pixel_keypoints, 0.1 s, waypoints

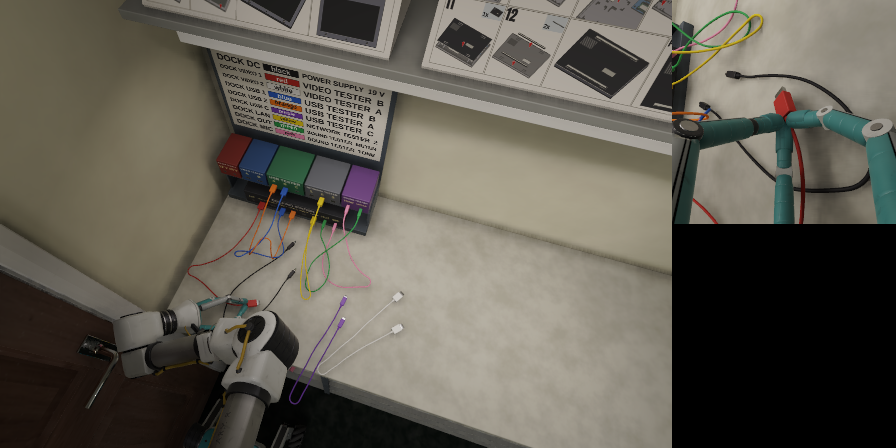R -264 225 1083, 68 -6 73, -54 64 55, 0, tips 0 -7 199, 9 4 199, -3 2 200. Base. Camera 1097, 1 -47 -88

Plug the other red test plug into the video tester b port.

R371636498409613500405621503t500503499i496498498m507496497 B500500500
